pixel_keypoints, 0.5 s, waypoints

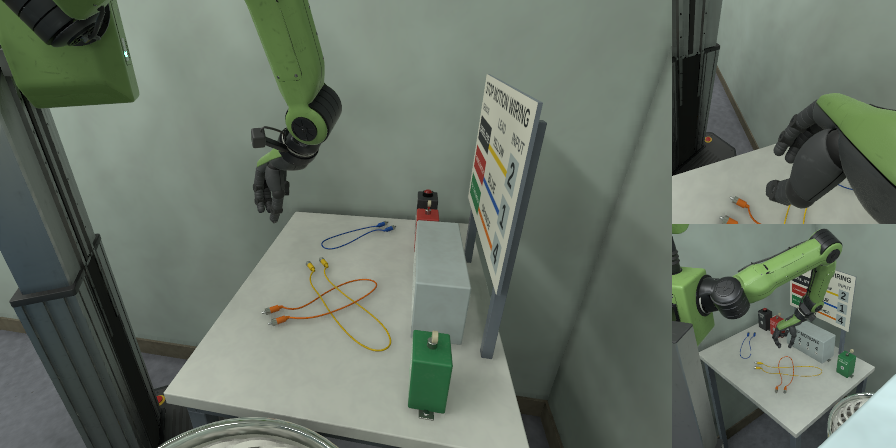R -122 -25 679, -14 90 41, -49 -43 76, 28, tips 15 25 125, 24 68 125, 7 68 125, -10 40 67. Base. Camera 1406, -2 -89 -45

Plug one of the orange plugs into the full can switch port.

R444481584443571582436555573t500500500i500500500m500500500r500500500 B500500500
